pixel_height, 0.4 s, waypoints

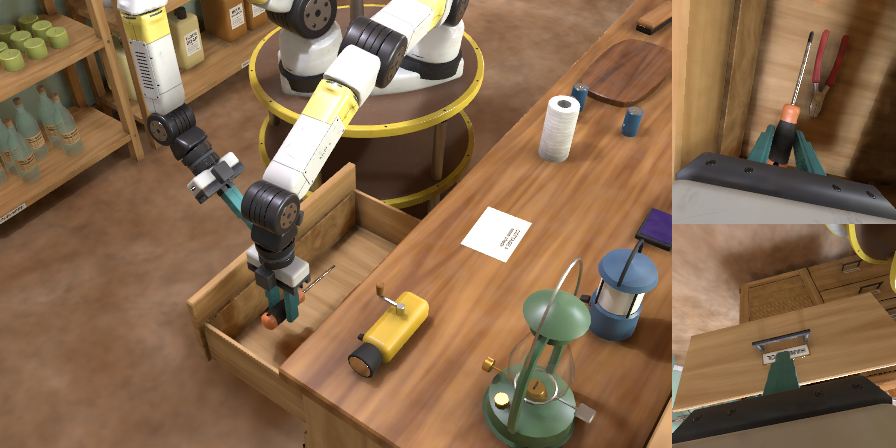R -202 1011 1061, 61 64 -47, 61 -1 79, 0. L -132 1049 862, 0 100 0, 79 0 -61, 33. Camera 1144, -2 69 72, 100 3 0

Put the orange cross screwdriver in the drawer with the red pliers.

L282311088500500500467
